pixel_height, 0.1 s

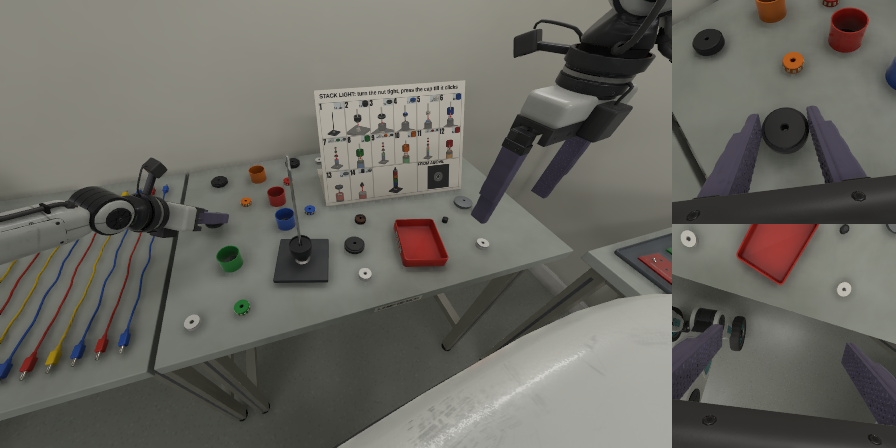R 282 265 311, 0 100 0, 90 0 43, 128. L -308 448 463, 18 71 68, 97 0 -25, 49. Base. Head -25 46. Camera 496, 0 72 70, 100 0 0

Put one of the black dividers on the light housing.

L208204086500500500496
